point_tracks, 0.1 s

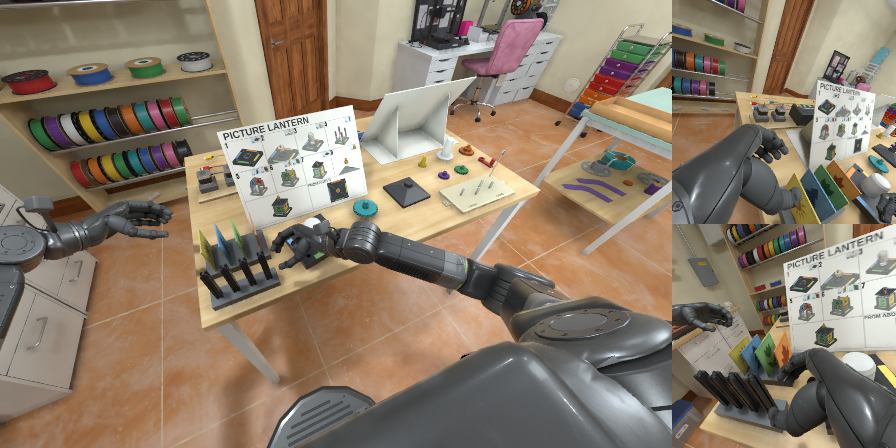R -139 80 617, -75 62 25, -39 -71 59, 38, tips 15 20 124, 24 72 125, 6 73 125, -10 40 66, -22 39 59. L -407 -2 586, 78 19 59, 30 71 -63, 50, tips 15 -14 124, 21 -79 126, 4 -79 125, -12 -80 122, -28 -82 109. Base. Head -23 48. Camera 1466, 0 -67 -75
0: (314.2, 225.4, 0.587)
1: (282.4, 264.5, 0.600)
2: (276.3, 246.2, 0.634)
3: (0.015, 0.020, 0.124)
4: (0.024, 0.072, 0.125)
5: (0.006, 0.073, 0.125)
6: (-0.010, 0.040, 0.066)
7: (-0.022, 0.039, 0.059)
10: (93.6, 211.0, 0.515)
11: (160.5, 233.2, 0.563)
12: (164.6, 212.2, 0.608)
13: (0.015, -0.014, 0.124)
14: (0.021, -0.079, 0.126)
15: (0.004, -0.079, 0.125)
16: (-0.012, -0.080, 0.122)
17: (-0.028, -0.082, 0.109)
base: (0.000, 0.000, 0.000)
head: (-0.393, 0.840)

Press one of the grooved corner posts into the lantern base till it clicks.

0: (310.7, 228.8, 0.589)
1: (278.7, 266.7, 0.604)
2: (273.5, 249.8, 0.636)
3: (0.015, 0.022, 0.125)
4: (0.024, 0.069, 0.125)
5: (0.006, 0.071, 0.125)
6: (-0.010, 0.040, 0.065)
7: (-0.021, 0.039, 0.059)
10: (93.5, 211.0, 0.514)
11: (160.5, 233.2, 0.563)
12: (164.6, 212.2, 0.607)
15: (0.004, -0.080, 0.125)
17: (-0.028, -0.083, 0.109)
